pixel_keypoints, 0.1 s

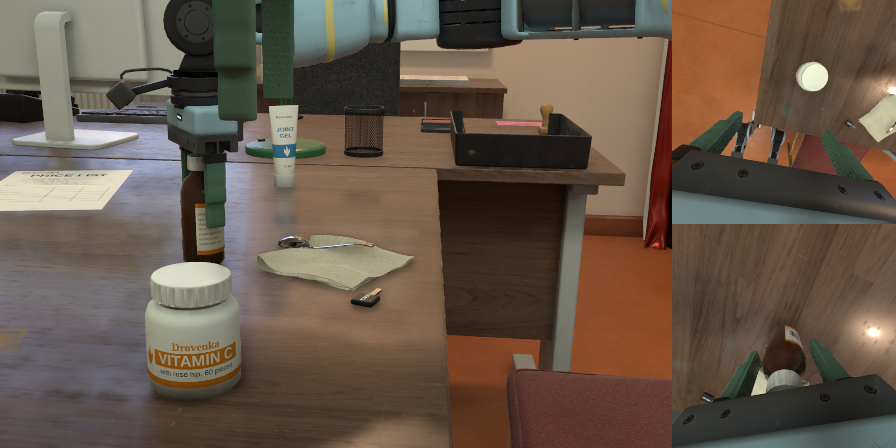R -152 -18 886, -1 96 26, -46 -24 85, 68. L -48 -85 486, -1 96 26, 11 -26 96, 110. Camera 283, 1 -96 -26

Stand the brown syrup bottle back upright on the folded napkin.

R362320498379490498355464498 L420081500
